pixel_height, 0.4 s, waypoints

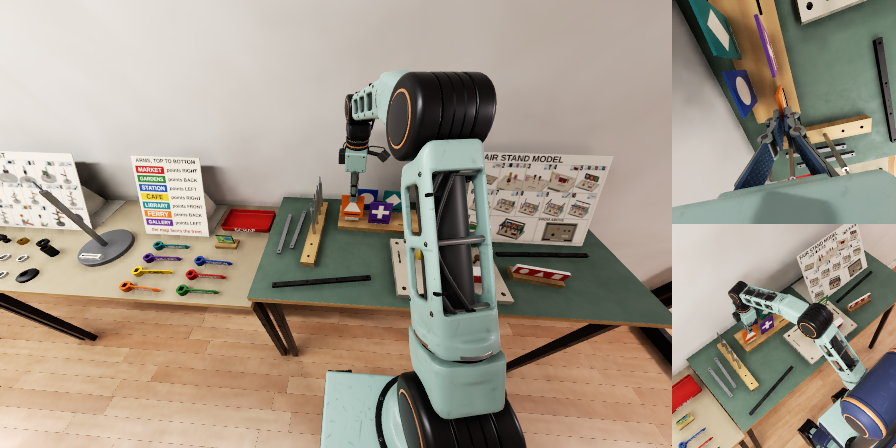R 60 480 602, 0 100 1, -11 1 -99, 4. Base. Camera 618, 0 72 70, 100 0 0

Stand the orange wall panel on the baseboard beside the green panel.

R355193156500500500496
